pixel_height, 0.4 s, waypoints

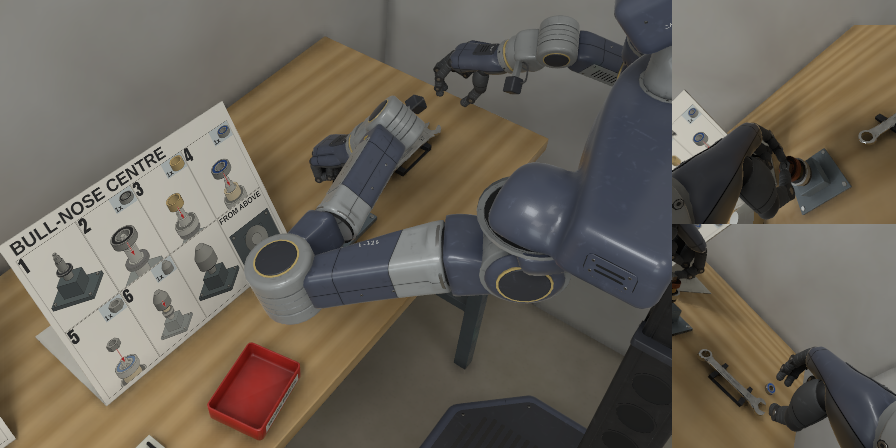R 223 925 1157, -20 96 19, -86 -27 44, 33, tips 15 23 125, 24 71 126, 6 70 125, -10 40 66, -21 40 59. L 8 962 954, 0 100 0, 78 0 -63, 4, tips 16 -33 107, 19 -60 109, 7 -45 63, -10 -42 56, -22 -42 51. Base. Camera 1077, 0 75 67, 100 0 0

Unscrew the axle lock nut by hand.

R453093152500500500501t500500500i500500500m500500500r500500500l499500500 L342185112499427499496t504479486i505524482m500500500r500500500l500500500 B500500500
